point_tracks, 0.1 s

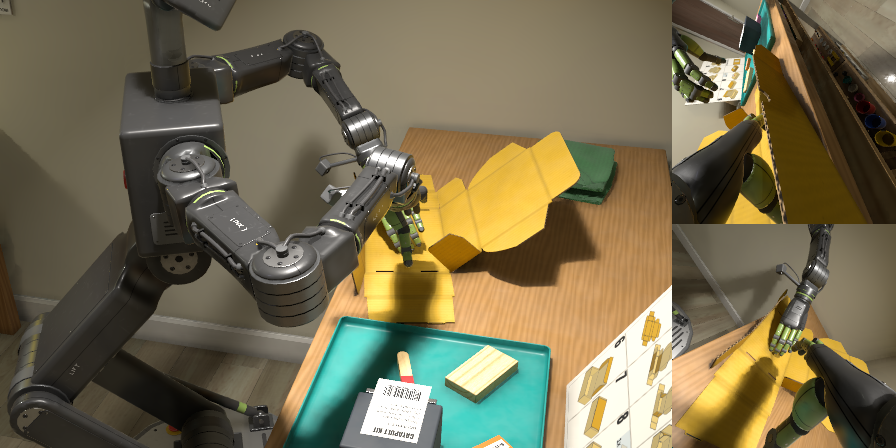R 122 31 1487, 28 82 49, 0 -51 86, 96, tips 15 -32 110, 21 126 110, 4 128 109, -12 126 109, -29 121 88. L 135 17 1731, 47 75 47, -6 -50 86, 96, tips 15 36 106, 21 -129 107, 4 -130 108, -13 -130 105, -30 -124 85. Base. Camera 1732, -2 -86 -50
0: (388.4, 182.1, 1.428)
1: (407.7, 259.2, 1.437)
2: (403.3, 223.6, 1.537)
3: (0.015, -0.032, 0.110)
4: (0.021, 0.126, 0.110)
5: (0.004, 0.128, 0.109)
6: (-0.012, 0.126, 0.109)
7: (-0.029, 0.121, 0.088)
10: (375.1, 185.9, 1.675)
11: (398.2, 217.3, 1.781)
12: (405.6, 246.6, 1.681)
13: (0.015, 0.036, 0.106)
14: (0.021, -0.129, 0.107)
15: (0.004, -0.130, 0.108)
16: (-0.013, -0.130, 0.105)
17: (-0.030, -0.124, 0.085)
base: (0.000, 0.000, 0.000)

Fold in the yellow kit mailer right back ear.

0: (405.6, 173.8, 1.433)
1: (419.5, 251.7, 1.445)
2: (413.3, 216.4, 1.544)
3: (0.015, -0.027, 0.114)
4: (0.021, 0.118, 0.116)
5: (0.004, 0.121, 0.116)
6: (-0.012, 0.117, 0.115)
7: (-0.028, 0.113, 0.096)
10: (376.2, 189.0, 1.677)
11: (398.5, 218.2, 1.786)
12: (406.4, 249.4, 1.689)
14: (0.023, -0.118, 0.114)
15: (0.005, -0.130, 0.108)
17: (-0.030, -0.125, 0.083)
